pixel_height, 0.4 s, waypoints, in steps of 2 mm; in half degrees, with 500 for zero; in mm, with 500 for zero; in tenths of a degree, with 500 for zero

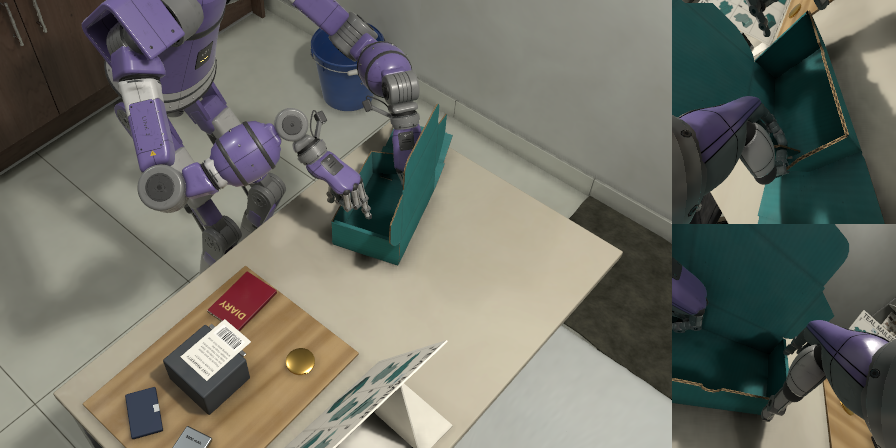R -3 1337 1122, 16 98 -15, 76 -21 -61, 63, tips 15 -10 124, 16 92 128, 6 43 74, -10 40 66. L 131 1415 1264, 18 98 4, 0 -4 100, 0, tips 12 -33 108, 20 -46 104, 7 -46 62, -10 -43 55. Base. Camera 2246, -2 78 63, 100 3 0

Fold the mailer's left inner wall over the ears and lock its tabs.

R356200458501465506504t500500500i499511497m500501500r500500500 L407181411500500502500t507480487i502510493m500502501r500500501 B500500500
